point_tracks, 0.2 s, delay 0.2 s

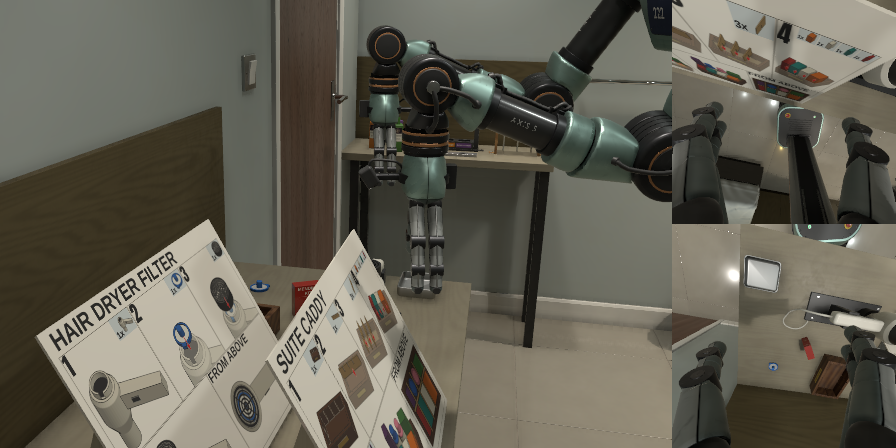R 89 -106 1418, -1 96 29, 2 29 -96, 126, tips 0 -75 146, 12 74 147, -12 74 147. L 111 50 978, -1 96 29, -2 -29 96, 126, tips 0 75 145, 12 -74 147, -12 -74 147. Base. Camera 581, 2 -96 -29
0: (382.9, 106.1, 1.383)
1: (377.8, 160.5, 1.488)
2: (384.1, 177.0, 1.348)
3: (0.000, -0.075, 0.146)
4: (0.012, 0.074, 0.147)
5: (-0.012, 0.074, 0.147)
10: (422.5, 172.4, 0.943)
11: (411.3, 243.0, 1.048)
12: (425.8, 280.3, 0.908)
13: (0.000, 0.075, 0.145)
14: (0.012, -0.074, 0.147)
15: (-0.012, -0.074, 0.147)
base: (0.000, 0.000, 0.000)

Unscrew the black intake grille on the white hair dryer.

0: (382.7, 106.2, 1.386)
1: (377.7, 160.6, 1.491)
2: (384.0, 176.9, 1.351)
10: (422.2, 171.5, 0.946)
11: (411.2, 242.3, 1.050)
12: (425.6, 279.0, 0.910)
base: (0.001, 0.007, 0.027)
